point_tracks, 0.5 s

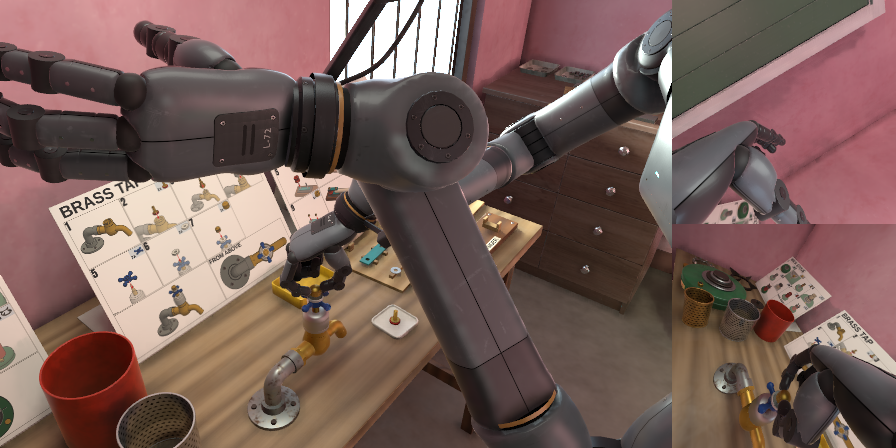R -34 105 835, 0 83 55, -100 0 -1, 4, tips 17 31 107, 25 59 110, 6 44 68, -13 40 60. L -158 -104 331, -86 -41 31, 49 -46 74, 96, tips 17 13 122, 29 -106 123, 6 -107 125, -18 -107 121. Base. Camera 721, 0 -84 -55
0: (311.8, 226.5, 0.769)
1: (321.2, 290.6, 0.835)
2: (305.6, 290.7, 0.835)
3: (0.017, 0.031, 0.107)
4: (0.025, 0.059, 0.110)
5: (0.006, 0.044, 0.068)
6: (-0.013, 0.040, 0.060)
10: (233.3, 124.3, 0.293)
11: (148.4, 35.2, 0.373)
12: (-13.8, 79.3, 0.288)
13: (0.017, 0.013, 0.122)
14: (0.029, -0.106, 0.123)
15: (0.006, -0.107, 0.125)
16: (-0.018, -0.107, 0.121)
base: (0.000, 0.000, 0.000)

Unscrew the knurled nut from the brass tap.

0: (311.5, 227.9, 0.768)
1: (316.5, 288.7, 0.841)
2: (309.7, 296.1, 0.826)
3: (0.018, 0.038, 0.105)
4: (0.024, 0.049, 0.105)
5: (0.006, 0.044, 0.065)
6: (-0.013, 0.042, 0.058)
10: (233.3, 124.8, 0.293)
11: (148.3, 35.4, 0.373)
12: (-14.2, 79.8, 0.287)
